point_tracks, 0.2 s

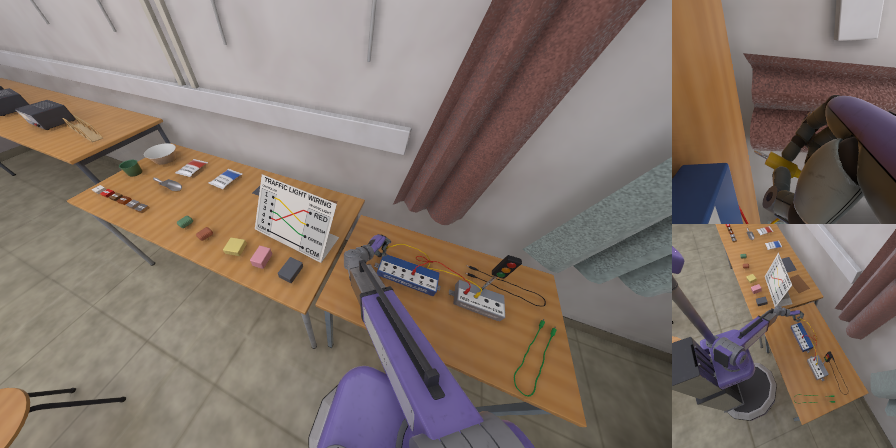R 233 110 1013, 79 35 50, 18 -92 36, 0, tips 18 36 104, 19 59 104, 7 34 79, -8 30 71, -17 31 63. Base. Head 23 49. Camera 926, 0 -66 -75
0: (367.4, 239.0, 0.953)
1: (386.3, 249.4, 1.009)
2: (386.7, 245.1, 1.016)
3: (0.018, 0.036, 0.104)
4: (0.019, 0.059, 0.104)
5: (0.007, 0.034, 0.079)
6: (-0.008, 0.030, 0.071)
7: (-0.017, 0.031, 0.063)
base: (0.000, 0.000, 0.000)
head: (0.401, 0.849)

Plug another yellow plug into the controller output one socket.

0: (366.9, 243.7, 0.939)
1: (387.7, 251.6, 0.993)
2: (387.4, 247.3, 1.001)
3: (0.018, 0.037, 0.103)
4: (0.020, 0.055, 0.102)
6: (-0.008, 0.030, 0.070)
7: (-0.016, 0.031, 0.064)
head: (0.399, 0.849)
